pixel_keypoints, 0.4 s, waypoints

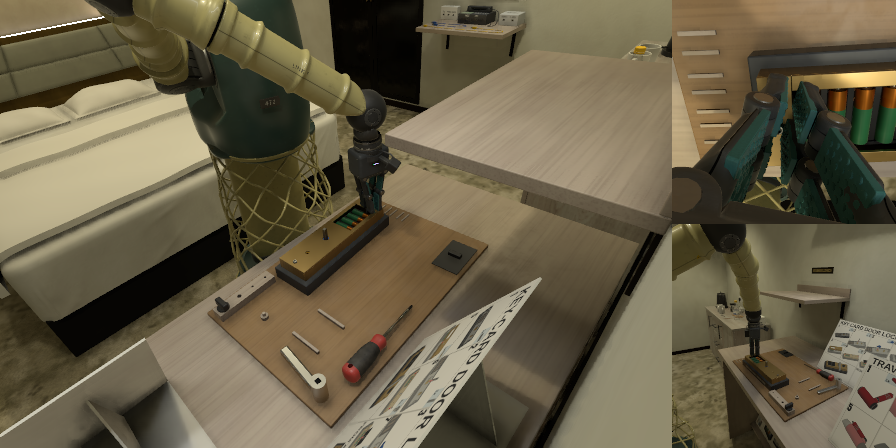R 86 -54 940, 10 79 61, -87 36 -33, 8. Base. Camera 620, -9 -79 -61

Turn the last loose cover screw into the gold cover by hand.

R526401500532467492525465509 B500500500
